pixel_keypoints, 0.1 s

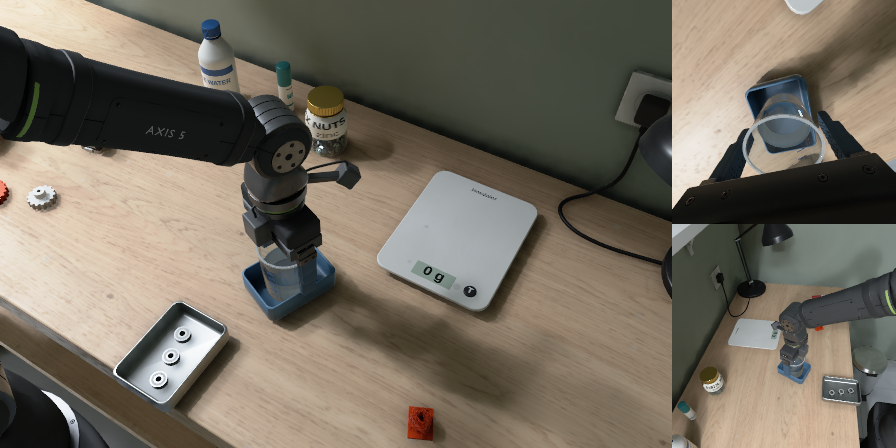R -66 49 874, 2 64 76, 59 61 -53, 88. Camera 759, -2 -64 -77

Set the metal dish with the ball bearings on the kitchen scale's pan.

R441456488423502496476595482
